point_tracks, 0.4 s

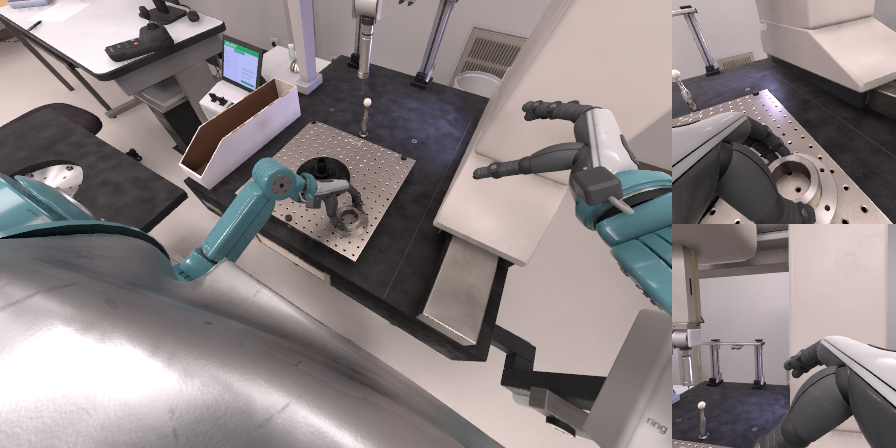R 249 -119 324, -39 -32 86, 63 -78 -1, 96, tips 15 -12 123, 21 106 124, 4 106 125. L 34 -21 578, 42 70 58, -59 69 -41, 59, tips 15 -10 125, 21 -84 125, 3 -84 125. Camera 547, 0 -50 -86
0: (635.1, 140.7, 0.221)
1: (481.7, 171.9, 0.325)
2: (532.2, 109.2, 0.324)
3: (0.015, -0.012, 0.123)
4: (0.021, 0.106, 0.124)
5: (0.004, 0.106, 0.125)
10: (328.0, 176.8, 0.508)
11: (339.3, 225.6, 0.562)
12: (356.7, 204.7, 0.594)
13: (0.015, -0.010, 0.125)
14: (0.021, -0.084, 0.125)
15: (0.003, -0.084, 0.125)

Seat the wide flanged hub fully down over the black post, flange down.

0: (635.6, 140.7, 0.220)
1: (481.8, 171.9, 0.324)
2: (532.4, 109.1, 0.323)
10: (318.3, 149.3, 0.466)
11: (337.3, 201.0, 0.525)
12: (349.5, 182.2, 0.554)
13: (0.017, -0.043, 0.118)
14: (0.020, -0.063, 0.122)
15: (0.004, -0.071, 0.123)
